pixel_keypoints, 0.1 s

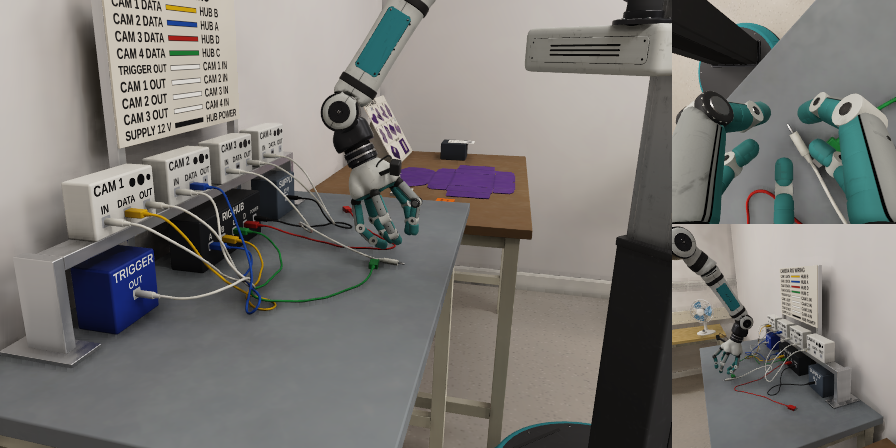R 117 19 1102, 43 90 6, -79 34 51, 49, tips 0 -32 146, 31 -10 147, 19 26 147, -19 26 147, -31 -10 147. Base. Camera 401, 0 -96 -29

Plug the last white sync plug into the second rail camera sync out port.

R534430501576506499544524502t500500500i500500500m500499500r500500500l501500500
